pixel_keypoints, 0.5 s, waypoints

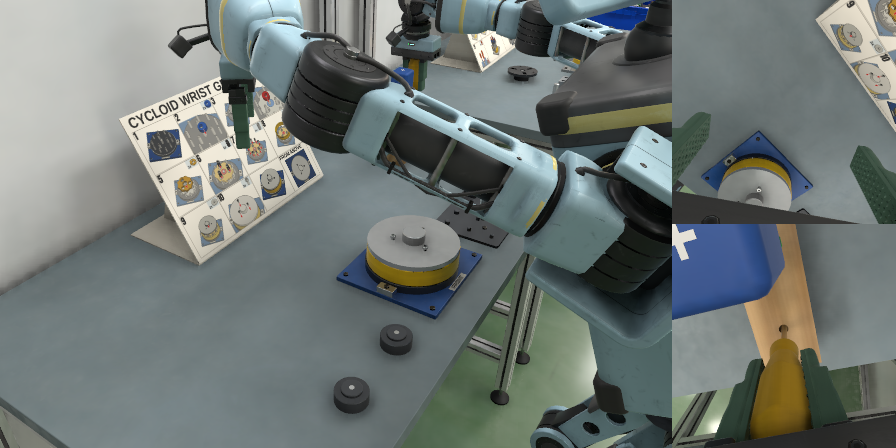R 195 -348 1502, 4 83 55, -85 -27 46, 27. L -144 -158 957, 1 84 55, -7 -54 84, 110. Base. Camera 688, 0 -84 -54

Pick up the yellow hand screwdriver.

R583179473584255478576253470 L402238500 B500500500
